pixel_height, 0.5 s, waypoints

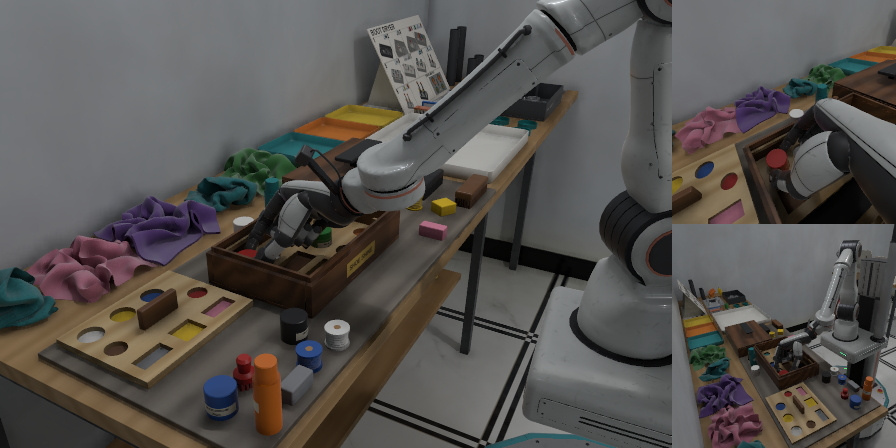R -132 481 866, -65 75 -14, -22 -2 97, 20, tips 21 40 177, 21 98 178, 9 64 89, -14 60 80, -31 59 73. Camera 536, 0 44 90, 100 -1 0

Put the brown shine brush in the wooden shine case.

R254253055500500500504t500496500i500500500m500497513r500498508l500497507
